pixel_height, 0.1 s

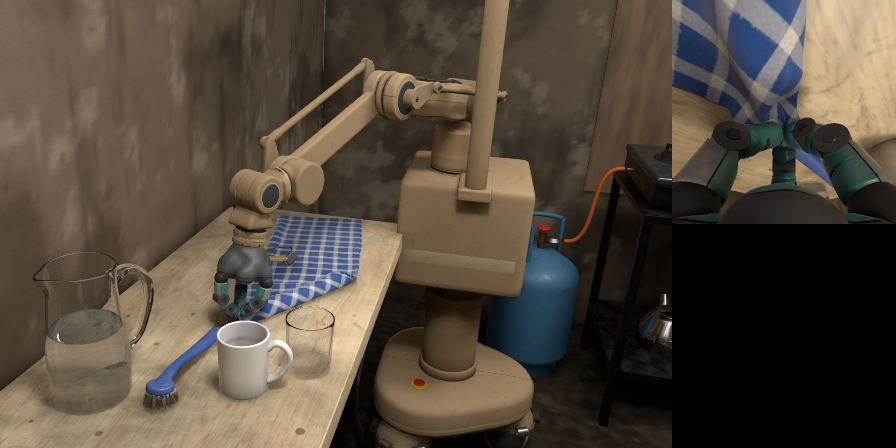R -156 556 1036, -13 98 -17, 14 -15 -98, 4, tips 0 -13 114, 10 6 115, -11 6 114. Camera 592, 1 35 94, 100 -4 0

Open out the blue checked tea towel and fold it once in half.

R238306037500500500501t500490501i505503499m494503499
